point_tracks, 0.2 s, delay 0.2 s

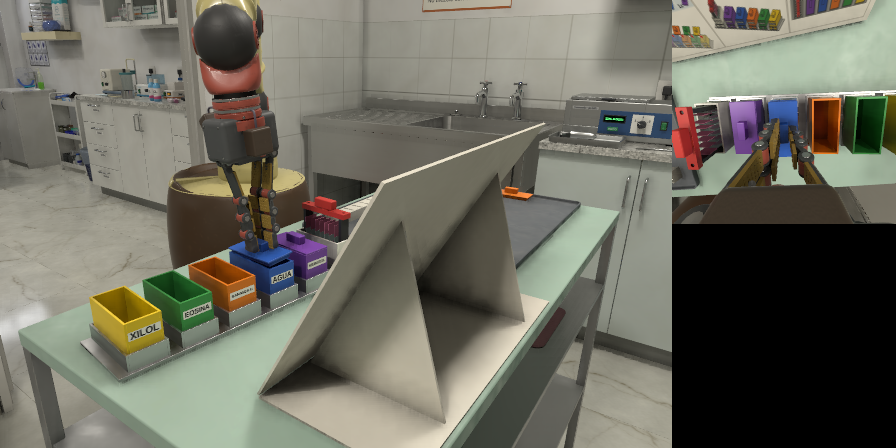R -116 19 741, 9 93 35, -69 31 -65, 13. Base. Camera 1226, 0 -95 -32
0: (244.2, 156.4, 0.699)
1: (265.6, 231.9, 0.752)
2: (247.9, 239.3, 0.730)
base: (0.000, 0.000, 0.000)

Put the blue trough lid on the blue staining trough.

0: (254.2, 160.4, 0.706)
1: (266.6, 237.5, 0.754)
2: (252.0, 242.3, 0.736)
